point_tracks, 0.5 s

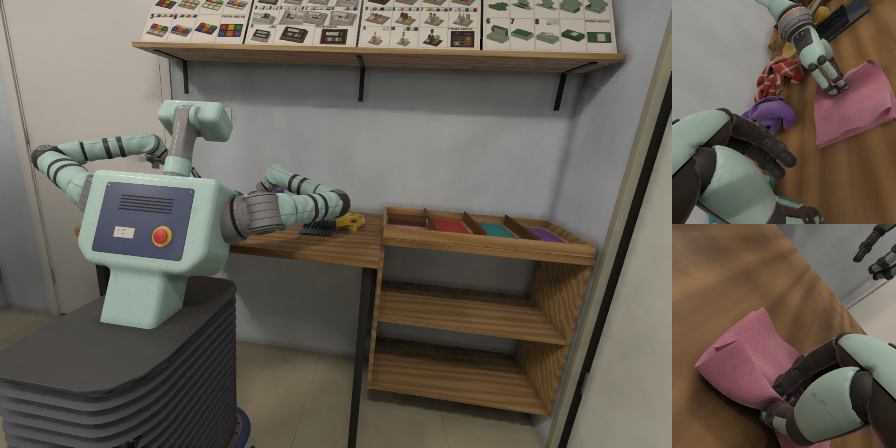R -346 -28 1280, -16 95 28, -98 -19 10, 0, tips 14 36 103, 18 49 105, 3 49 104. L -566 -145 1274, 10 94 33, -93 21 -31, 35, tips 13 -15 104, 18 -63 105, 3 -63 106. Base. Camera 1158, 6 -96 -27
0: (248.4, 185.6, 1.246)
1: (248.2, 216.4, 1.279)
2: (243.3, 215.4, 1.281)
3: (0.014, 0.036, 0.103)
4: (0.018, 0.049, 0.105)
5: (0.003, 0.049, 0.104)
10: (180.5, 154.2, 1.235)
11: (180.7, 186.8, 1.266)
12: (195.9, 184.3, 1.283)
13: (0.013, -0.015, 0.104)
14: (0.018, -0.063, 0.105)
15: (0.003, -0.063, 0.106)
base: (0.000, 0.000, 0.000)

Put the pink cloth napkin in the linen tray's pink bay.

0: (245.7, 178.8, 1.241)
1: (245.5, 209.8, 1.274)
2: (240.5, 208.8, 1.276)
3: (0.015, 0.049, 0.097)
4: (0.017, 0.039, 0.101)
5: (0.003, 0.045, 0.103)
10: (180.5, 154.2, 1.235)
11: (180.7, 186.8, 1.266)
12: (196.0, 184.3, 1.283)
15: (0.003, -0.064, 0.105)
